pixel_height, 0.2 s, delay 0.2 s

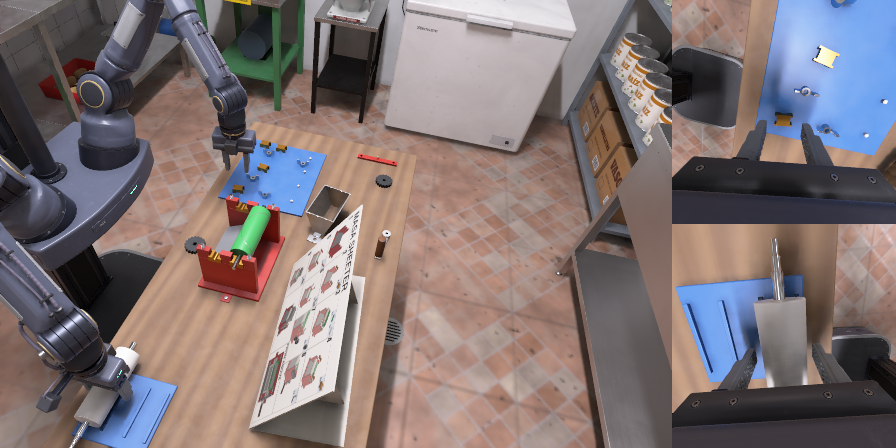R -385 912 354, 0 100 0, -97 0 23, 72. L -218 850 987, 0 100 0, 100 0 -8, 44. Base. Camera 933, 6 73 68, 100 -8 0

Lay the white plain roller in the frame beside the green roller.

R108387021500500500469 L236166083
